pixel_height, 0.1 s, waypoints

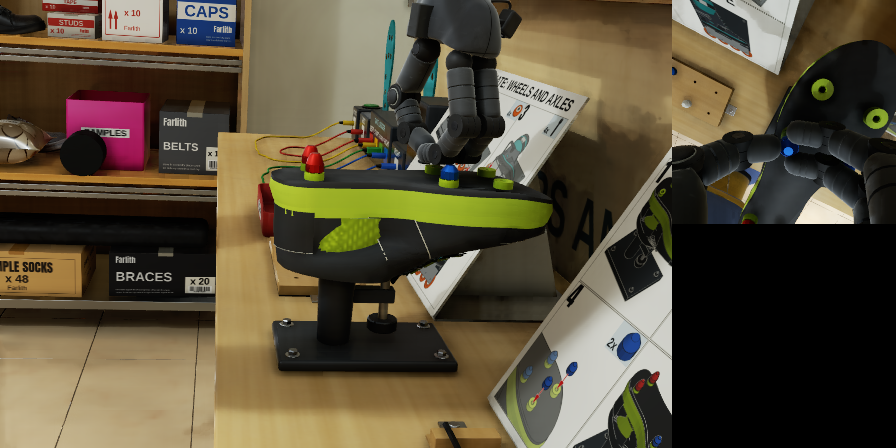R 110 161 883, -7 100 6, 51 8 -86, 3, tips 0 -14 158, 15 12 160, -15 12 160. Base. Camera 359, 2 26 97, 100 -7 0

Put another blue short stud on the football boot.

R431161196501499500497t500504498i500497498m500496499 B500500500
